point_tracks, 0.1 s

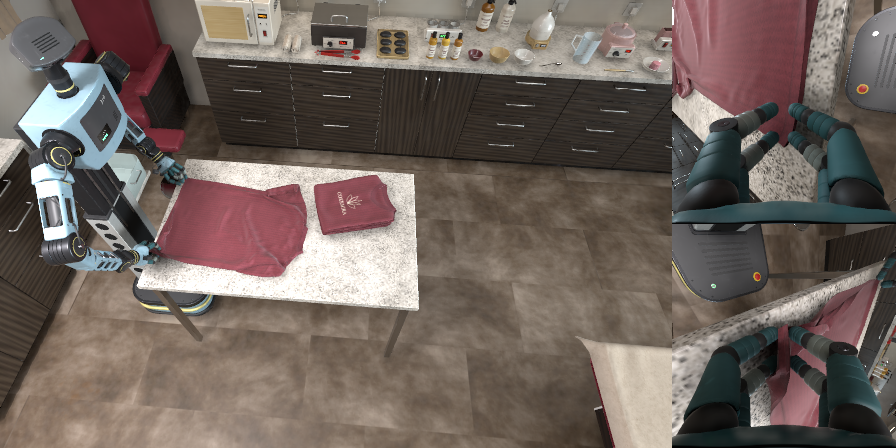R -789 116 1734, 17 -12 98, 18 -97 -15, 9, tips 19 -12 130, 19 13 131, -19 12 130, -19 -12 131. L -758 -216 1961, 59 67 45, -79 36 49, 9, tips 18 12 131, 19 -13 131, -19 -13 131, -19 12 131. Base. Camera 1540, 1 -56 -83
0: (135.1, 255.2, 1.616)
1: (153.0, 252.9, 1.736)
2: (153.7, 246.5, 1.731)
3: (0.019, -0.012, 0.130)
4: (0.019, 0.013, 0.131)
5: (-0.019, 0.012, 0.130)
6: (-0.019, -0.012, 0.131)
10: (161.6, 160.9, 1.907)
11: (178.9, 180.3, 1.968)
12: (182.6, 177.8, 1.953)
13: (0.018, 0.012, 0.131)
14: (0.019, -0.013, 0.131)
15: (-0.019, -0.013, 0.131)
16: (-0.019, 0.012, 0.131)
base: (0.000, 0.000, 0.000)

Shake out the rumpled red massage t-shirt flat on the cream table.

0: (132.6, 257.8, 1.602)
1: (150.6, 257.1, 1.723)
2: (151.7, 246.9, 1.716)
3: (0.019, -0.023, 0.131)
4: (0.019, 0.023, 0.131)
5: (-0.019, 0.023, 0.131)
6: (-0.019, -0.023, 0.131)
10: (158.1, 159.5, 1.902)
11: (174.6, 179.9, 1.964)
12: (180.5, 175.4, 1.947)
13: (0.018, 0.023, 0.131)
14: (0.019, -0.023, 0.131)
15: (-0.019, -0.022, 0.131)
16: (-0.019, 0.023, 0.131)
